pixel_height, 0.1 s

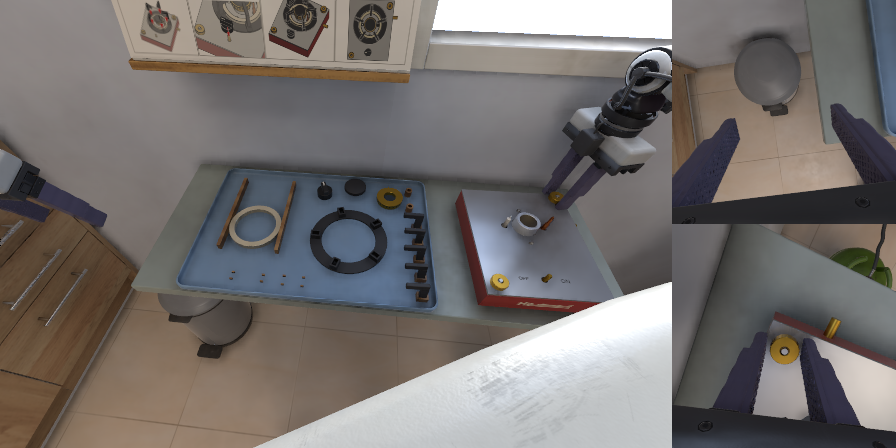R 466 455 431, 0 100 0, 17 0 -99, 35. L -447 380 316, 3 95 31, 99 0 -10, 93. Base. Head -20 52. Camera 524, 0 79 62, 100 0 0

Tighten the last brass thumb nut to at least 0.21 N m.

R557195070500452500500 L066215144 B500500500 E500500
